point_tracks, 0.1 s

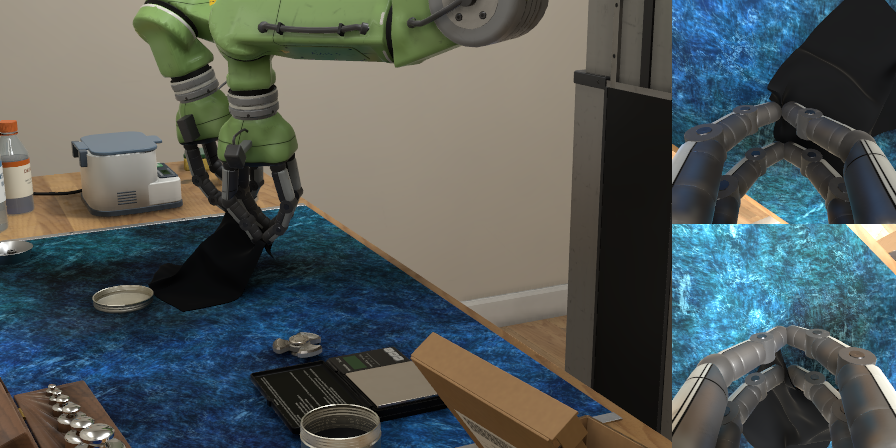R -134 -38 1416, 31 88 34, 83 -8 -56, 0, tips 18 -3 147, 18 7 148, -18 8 148, -18 -7 148. L -88 3 1297, 6 91 40, -96 -6 27, 0, tips 19 5 147, 18 -10 147, -18 -5 147, -18 5 147. Camera 439, -2 -96 -28
0: (205.8, 114.0, 1.375)
1: (231.4, 195.5, 1.422)
2: (242.7, 194.2, 1.410)
3: (0.018, -0.003, 0.147)
4: (0.018, 0.007, 0.148)
5: (-0.018, 0.008, 0.148)
6: (-0.018, -0.007, 0.148)
10: (255.9, 134.6, 1.249)
11: (257.3, 224.9, 1.300)
12: (272.3, 225.8, 1.295)
13: (0.019, 0.005, 0.147)
14: (0.018, -0.010, 0.147)
15: (-0.018, -0.005, 0.147)
16: (-0.018, 0.005, 0.147)

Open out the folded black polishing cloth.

0: (224.6, 130.3, 1.384)
1: (252.3, 208.1, 1.436)
2: (262.4, 208.0, 1.423)
3: (0.018, 0.016, 0.137)
4: (0.018, -0.020, 0.133)
5: (-0.018, -0.021, 0.133)
6: (-0.018, 0.022, 0.132)
10: (277.0, 151.4, 1.265)
11: (278.7, 240.3, 1.316)
12: (293.2, 241.6, 1.309)
13: (0.018, -0.014, 0.137)
14: (0.018, 0.016, 0.134)
15: (-0.018, 0.020, 0.133)
16: (-0.018, -0.020, 0.133)
